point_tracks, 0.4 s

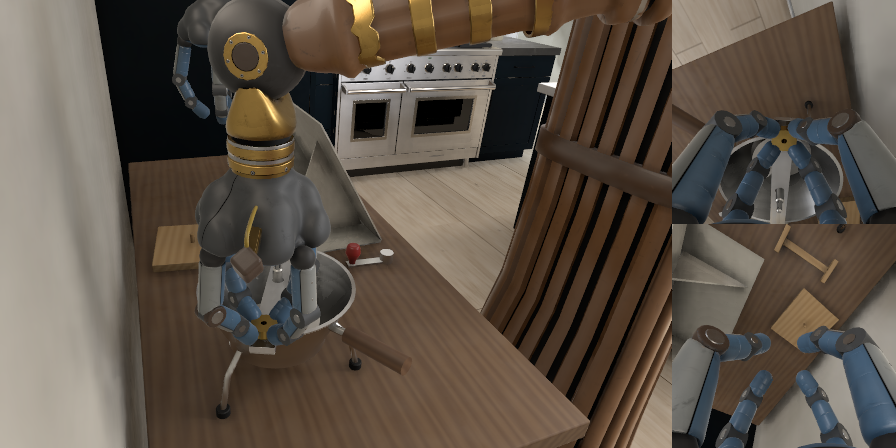R -196 -203 854, -5 88 47, -99 2 -15, 50, tips 0 -35 179, 34 0 179, 0 35 179, -34 0 179. L -78 107 529, -6 88 47, -68 31 -66, 20, tips 0 20 176, 20 0 175, 0 -20 176, -20 0 175. Camera 508, 6 -88 -47
0: (219.2, 34.5, 0.798)
1: (243.5, 107.5, 0.860)
2: (202.7, 107.0, 0.849)
3: (0.000, -0.035, 0.179)
4: (0.034, 0.000, 0.179)
5: (0.000, 0.035, 0.179)
6: (-0.034, 0.000, 0.179)
10: (261.4, 223.7, 0.473)
11: (248.2, 329.6, 0.515)
12: (277.3, 313.2, 0.542)
13: (0.000, 0.020, 0.176)
14: (0.020, 0.000, 0.175)
15: (0.000, -0.020, 0.176)
16: (-0.020, 0.000, 0.175)

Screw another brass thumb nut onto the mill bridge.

0: (219.1, 34.6, 0.798)
1: (243.5, 107.6, 0.860)
2: (202.6, 107.0, 0.849)
3: (0.000, -0.036, 0.179)
5: (0.000, 0.034, 0.179)
10: (261.1, 225.6, 0.474)
11: (251.5, 325.8, 0.524)
12: (273.9, 319.8, 0.535)
13: (0.000, 0.005, 0.167)
14: (-0.004, 0.000, 0.160)
15: (0.000, 0.004, 0.161)
16: (0.004, -0.002, 0.160)
